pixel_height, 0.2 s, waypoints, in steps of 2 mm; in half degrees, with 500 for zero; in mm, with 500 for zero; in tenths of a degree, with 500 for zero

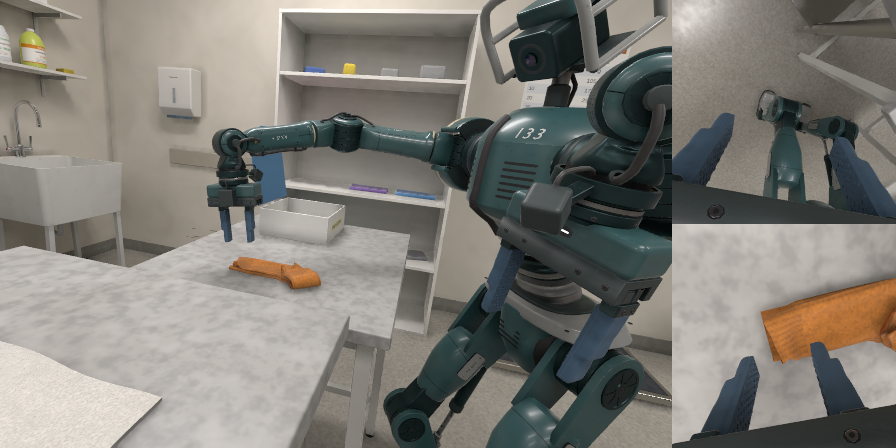R -201 242 756, 12 99 -2, 98 -12 -17, 44. L 199 161 290, -8 98 16, -37 -18 91, 80. Base. Camera 1177, 2 25 97, 100 -9 0

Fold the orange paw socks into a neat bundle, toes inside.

R238246456 B500500500
